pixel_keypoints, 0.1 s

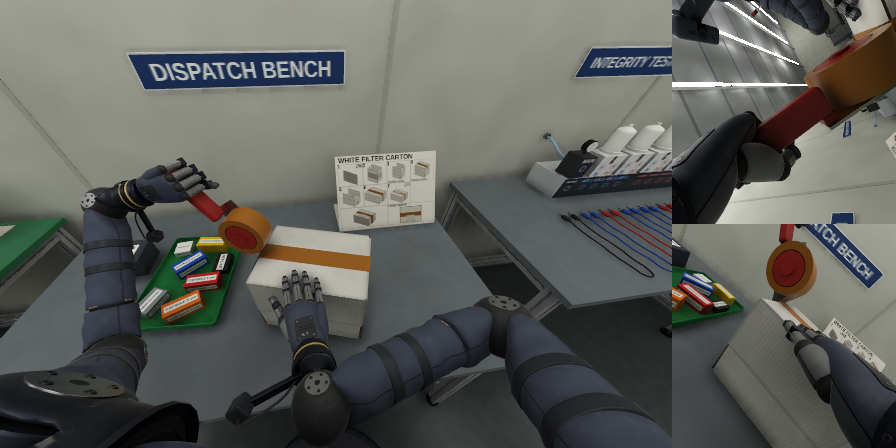R -81 218 489, -11 43 90, -25 -88 39, 30, tips 56 104 75, 27 144 97, 4 154 101, -18 145 97, -40 123 86. L -276 -114 504, 67 -56 49, -69 -23 68, 0, tips 36 -61 104, 20 -34 73, 6 -34 71, -9 -30 67, -21 -29 65. Base. Head 16 42. Camera 1413, 0 -75 -67

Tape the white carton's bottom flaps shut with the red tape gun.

R460642525464663518462638509t500500500i501495506m501486513r501497503 L326459484382420490385421490t499496498i501489482m499489485r498490482l499489481 B500500500 E499500
